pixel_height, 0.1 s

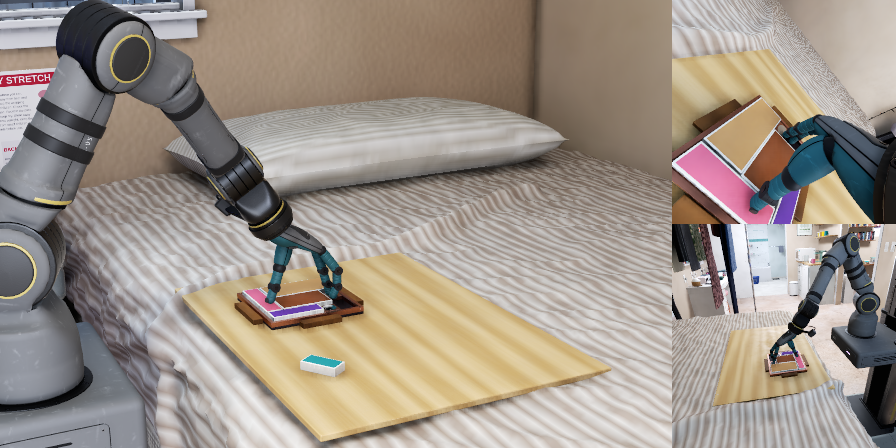R -60 513 1455, -4 100 -3, 91 5 42, 81, tips 12 -9 104, 18 87 105, 3 87 106. Base. Camera 546, 0 27 96, 100 2 0

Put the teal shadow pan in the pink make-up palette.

R300289038t500501501i500500500m500501500 B500500500
